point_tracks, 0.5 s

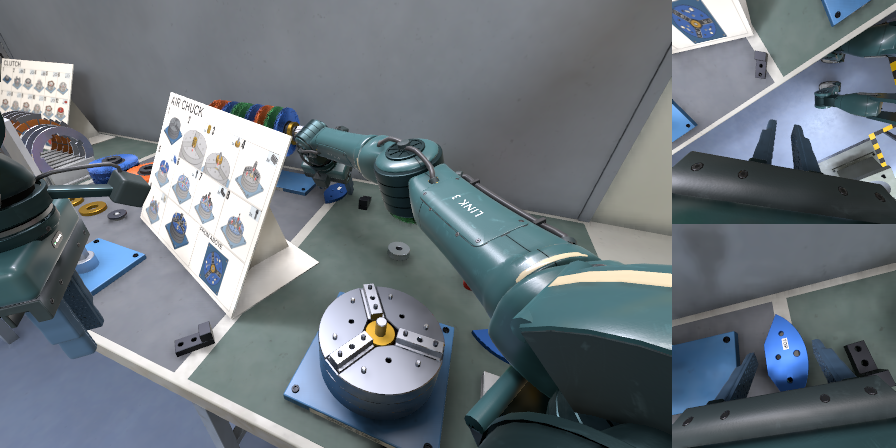R -1 -100 829, 22 37 90, 92 23 -32, 76. L -248 105 301, 0 82 57, 37 53 -76, 22. Base. Head -37 34. Camera 408, 0 -82 -57
0: (323.3, 161.2, 0.720)
1: (318.4, 182.5, 0.844)
2: (351.1, 189.3, 0.814)
10: (8.5, 231.4, 0.233)
11: (76.4, 348.2, 0.285)
12: (87.6, 314.1, 0.317)
base: (0.000, 0.000, 0.000)
head: (-0.648, 0.602)

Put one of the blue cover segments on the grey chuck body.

0: (323.9, 162.8, 0.726)
1: (318.9, 183.6, 0.849)
2: (351.4, 190.4, 0.819)
10: (8.4, 231.4, 0.233)
11: (76.3, 348.3, 0.285)
12: (87.5, 314.2, 0.317)
